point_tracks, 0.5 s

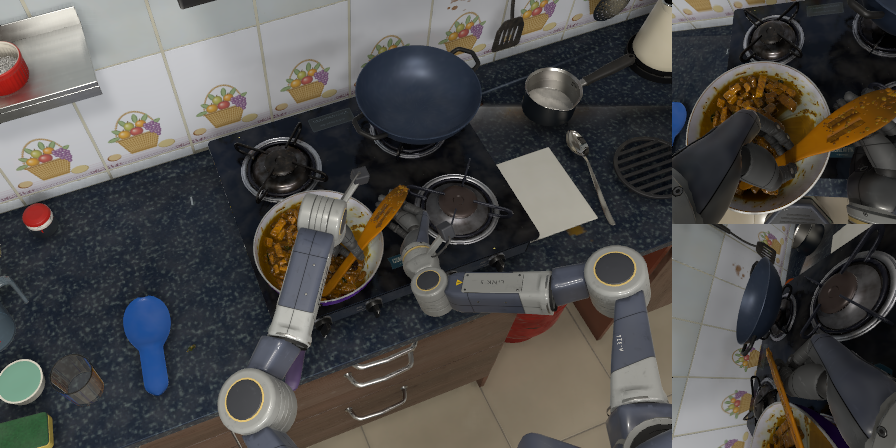R 93 -46 1373, -73 -57 38, 61 -32 72, 0, tips 33 64 113, 20 43 122, 5 41 120, -12 46 120, -27 51 109. L 31 52 1318, 55 52 65, 61 29 -74, 16, tips 15 -30 124, 24 -61 126, 7 -61 125, -9 -40 58, -21 -40 52. Base. Camera 1351, -2 -53 -85
0: (430.3, 234.8, 1.328)
1: (379.5, 201.3, 1.366)
2: (385.2, 198.4, 1.380)
3: (0.033, 0.064, 0.113)
4: (0.020, 0.043, 0.122)
5: (0.005, 0.041, 0.120)
6: (-0.012, 0.046, 0.120)
7: (-0.027, 0.051, 0.109)
10: (315.6, 217.1, 1.240)
11: (357.6, 253.6, 1.305)
12: (345.7, 247.6, 1.331)
13: (0.015, -0.030, 0.124)
14: (0.024, -0.061, 0.126)
15: (0.007, -0.061, 0.125)
16: (-0.009, -0.040, 0.058)
17: (-0.021, -0.040, 0.052)
base: (0.000, 0.000, 0.000)

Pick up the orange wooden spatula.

0: (430.3, 234.8, 1.328)
1: (379.5, 201.4, 1.365)
2: (385.2, 198.4, 1.380)
3: (0.021, 0.075, 0.106)
4: (0.019, 0.030, 0.115)
6: (-0.012, 0.047, 0.120)
10: (316.0, 210.2, 1.223)
11: (355.9, 246.1, 1.294)
12: (348.8, 242.6, 1.310)
13: (0.018, -0.053, 0.116)
14: (0.021, -0.048, 0.121)
15: (0.006, -0.052, 0.121)
16: (-0.010, -0.041, 0.057)
17: (-0.021, -0.041, 0.051)
